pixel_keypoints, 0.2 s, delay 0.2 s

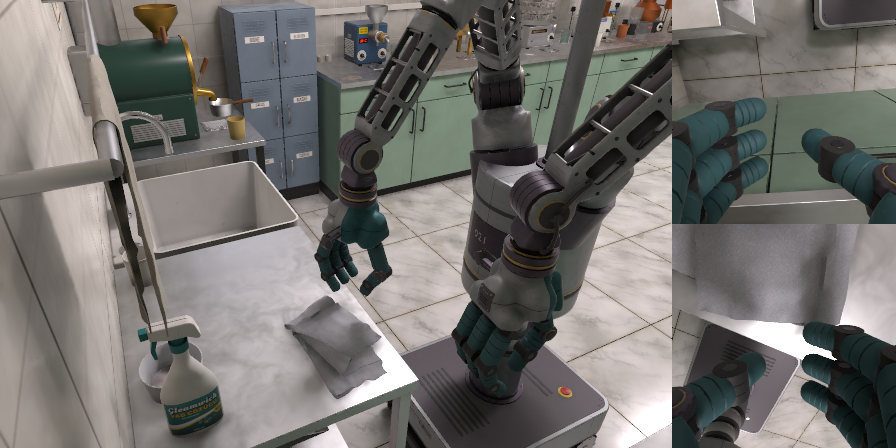R 47 139 1197, -1 83 55, -78 -35 52, 38, tips 0 -35 232, 37 32 235, 0 32 235, -37 32 235. L 313 265 907, 0 86 51, 94 -18 30, 38, tips 0 34 232, 37 -31 235, 0 -32 234, -37 -31 235. Camera 1695, 0 -86 -52

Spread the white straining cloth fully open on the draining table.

R529560452535631448518608461t500500500i500500500m500500500r500500500 L682634505678697509661715500t500499500i500499500m500501500r500499500
